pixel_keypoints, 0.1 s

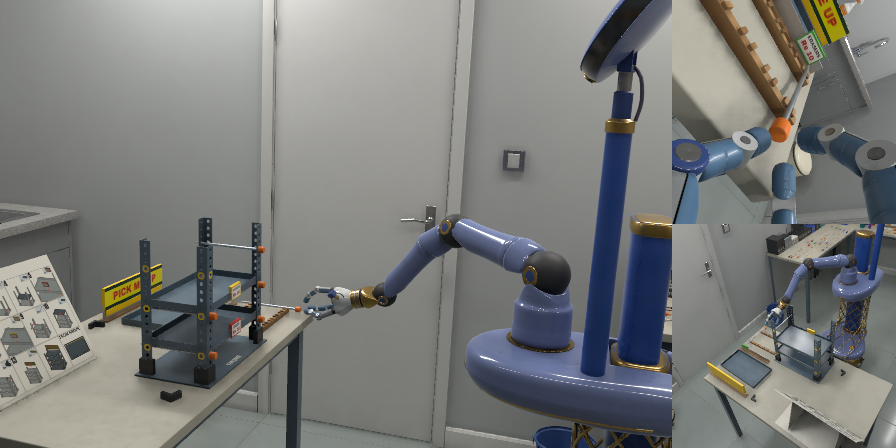R -84 260 2244, -92 18 34, 15 -64 75, 23, tips 0 -19 146, 17 10 146, -17 9 147. Base. Camera 738, 3 -98 -20

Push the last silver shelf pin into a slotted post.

R507613500470631498474612502t500500501i500500500m500500500 B500500500
